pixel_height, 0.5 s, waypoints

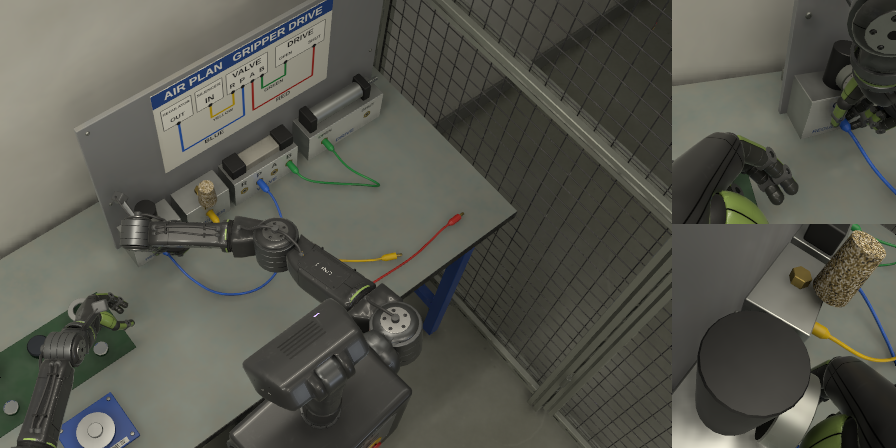R -284 1797 907, -25 97 1, 78 20 59, 21, tips 13 30 124, 24 65 125, 5 66 125, -10 42 57, -22 41 51. L -341 1732 710, 62 76 22, 53 -19 -82, 30, tips 15 -24 124, 24 -69 125, 6 -69 125, -10 -40 66, -21 -39 60. Base. Camera 1856, 6 88 48, 100 -6 0

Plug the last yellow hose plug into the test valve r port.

R165244081500500500509t502494501i500503500m502504500r500498507l501498507 L131315127501498507500t500501500m500499500r500500500l501500499 B500500500
